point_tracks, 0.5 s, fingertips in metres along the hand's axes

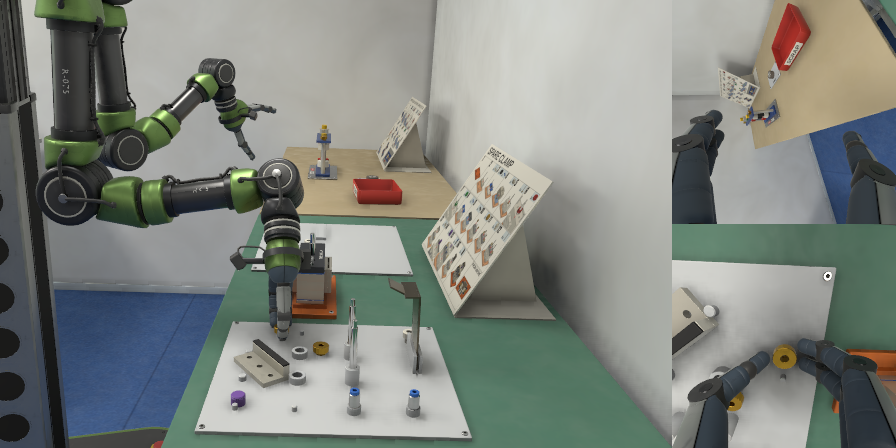R -92 170 1037, -4 96 28, -14 -28 95, 30, tips 0 -24 145, 12 23 146, -12 23 147. L -222 -268 1798, 53 31 79, -35 93 -13, 126, tips 0 75 145, 12 -74 147, -12 -74 147. Base. Camera 1282, 4 -96 -28
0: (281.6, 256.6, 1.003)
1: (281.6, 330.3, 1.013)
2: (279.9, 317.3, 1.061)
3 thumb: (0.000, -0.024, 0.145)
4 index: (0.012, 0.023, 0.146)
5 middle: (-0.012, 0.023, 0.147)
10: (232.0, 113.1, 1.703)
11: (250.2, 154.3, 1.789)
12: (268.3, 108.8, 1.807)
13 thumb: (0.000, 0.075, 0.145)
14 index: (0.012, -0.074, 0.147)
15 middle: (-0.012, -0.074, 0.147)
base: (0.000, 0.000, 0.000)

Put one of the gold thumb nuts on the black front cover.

0: (281.6, 256.6, 1.003)
1: (281.3, 328.1, 1.021)
2: (280.2, 319.4, 1.053)
3 thumb: (0.000, -0.018, 0.145)
4 index: (0.012, 0.015, 0.147)
5 middle: (-0.012, 0.015, 0.146)
10: (232.1, 113.1, 1.703)
11: (250.2, 154.3, 1.789)
12: (268.4, 108.9, 1.807)
